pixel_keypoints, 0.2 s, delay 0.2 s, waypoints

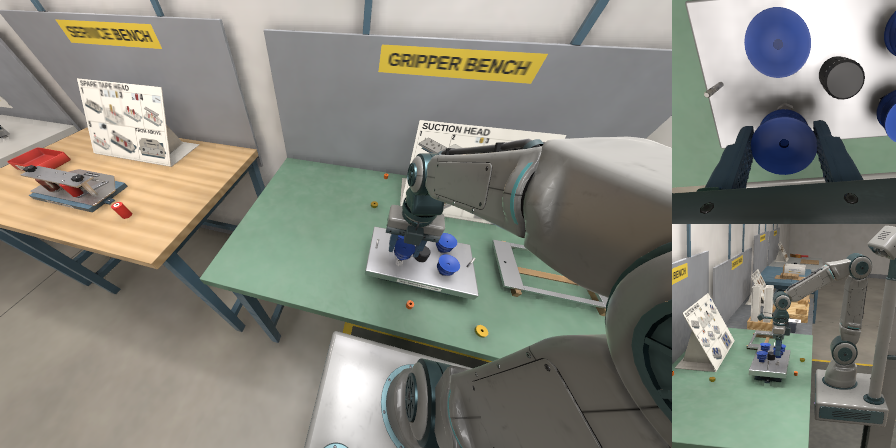R 169 62 555, 0 66 75, 97 19 -17, 49. Base. Head 14 49. Camera 589, 0 -66 -75

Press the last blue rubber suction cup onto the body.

R579488506555533504578541507 B500500500 E499500
